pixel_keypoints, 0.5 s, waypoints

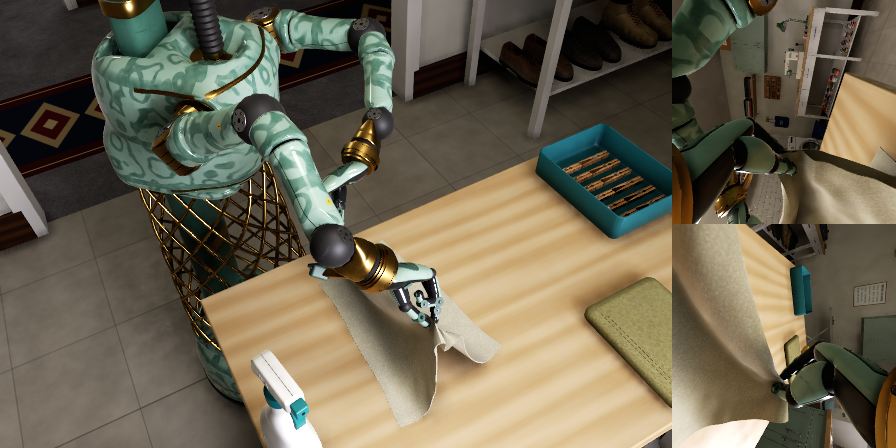R 129 137 838, 36 89 29, 79 -46 41, 0, tips 14 38 103, 13 51 104, 6 38 53. L -2 13 965, 7 100 1, 81 -7 58, 0, tips 10 -35 106, 14 -45 106, 5 -38 53. Camera 1626, -6 -68 -73

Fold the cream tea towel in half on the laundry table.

R529514452558643431568632436t499502499i501496499m500500500 L462402441456518428446516424t504478491i504522490m500501500
